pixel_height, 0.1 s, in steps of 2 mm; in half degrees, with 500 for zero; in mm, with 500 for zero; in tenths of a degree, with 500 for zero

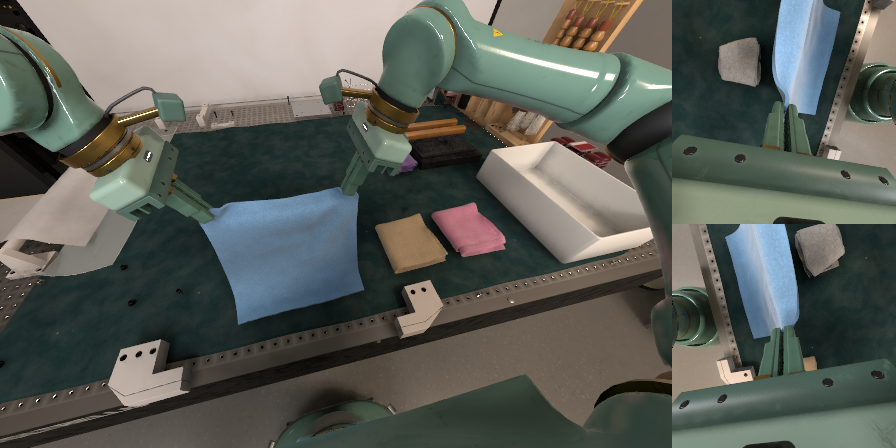R 23 259 306, -37 93 -4, -24 -5 97, 3. L -209 259 243, 33 93 14, 26 5 -96, 4. Base. Camera 1289, 0 76 65, 100 0 0

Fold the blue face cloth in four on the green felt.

R345186508498500498499 L208210507497501500497 B500500500
